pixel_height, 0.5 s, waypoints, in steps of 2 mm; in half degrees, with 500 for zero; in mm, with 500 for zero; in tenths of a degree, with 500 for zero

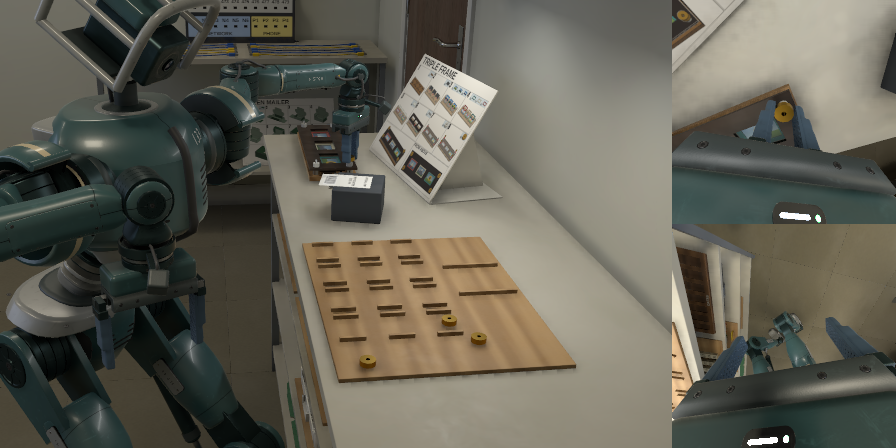R -222 573 933, 0 100 0, -84 0 -55, 110. L 52 651 1970, 0 100 0, -48 0 -87, 25. Base. Camera 1513, 1 39 92, 100 -3 0

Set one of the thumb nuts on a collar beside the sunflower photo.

R153344470501499500500 L349156430500499500515 B500500500
